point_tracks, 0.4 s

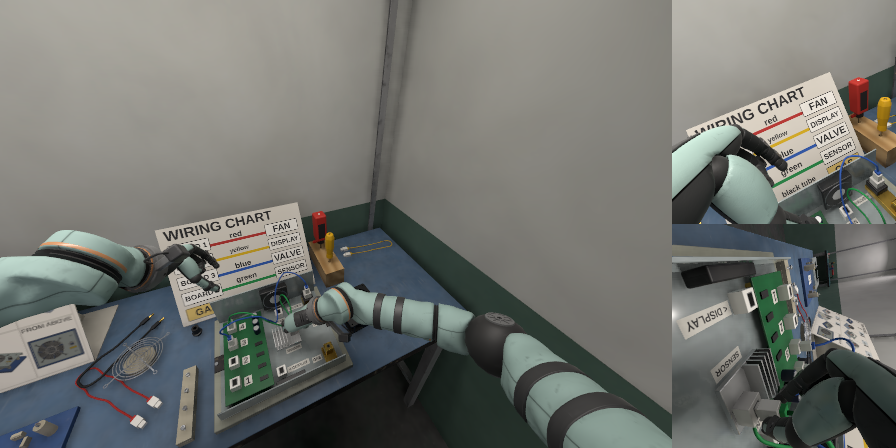R -119 277 622, -27 41 87, -92 16 -36, 4, tips 12 29 104, 14 53 106, 5 38 53. L -239 100 440, 44 61 66, 40 52 -75, 33, tips 12 -8 104, 12 -71 105, 5 -36 62. Base. Camera 644, 0 -82 -57
0: (297.4, 321.9, 0.517)
1: (296.2, 321.5, 0.626)
2: (287.8, 324.3, 0.618)
3: (0.012, 0.029, 0.104)
4: (0.014, 0.053, 0.106)
5: (0.005, 0.038, 0.053)
10: (154.3, 239.8, 0.361)
11: (213.5, 284.0, 0.420)
12: (213.6, 265.1, 0.460)
13: (0.012, -0.008, 0.104)
14: (0.012, -0.071, 0.105)
15: (0.005, -0.036, 0.062)
base: (0.000, 0.000, 0.000)

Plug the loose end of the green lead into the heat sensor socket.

0: (297.5, 322.0, 0.518)
1: (298.7, 320.8, 0.629)
2: (285.3, 325.2, 0.616)
3: (0.013, 0.019, 0.104)
4: (0.013, 0.061, 0.105)
5: (0.005, 0.037, 0.059)
10: (154.4, 239.7, 0.361)
11: (213.5, 284.0, 0.420)
12: (213.6, 265.0, 0.460)
13: (0.012, -0.007, 0.104)
14: (0.013, -0.071, 0.105)
15: (0.005, -0.036, 0.063)
